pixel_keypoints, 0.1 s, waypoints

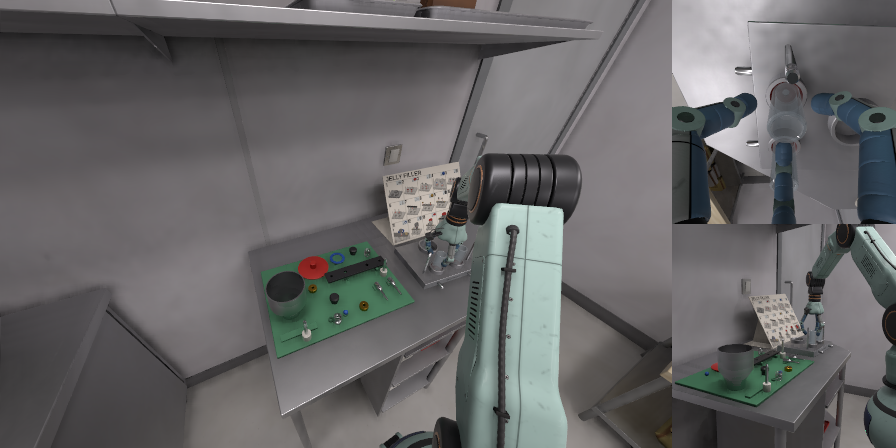R 369 110 782, 0 80 60, 15 -59 79, 56, tips 0 -36 146, 31 18 146, -32 18 146. Base. Camera 665, 0 -80 -60

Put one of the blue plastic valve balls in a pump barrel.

R619490466611546462605521475t500500500i500500500m499500500
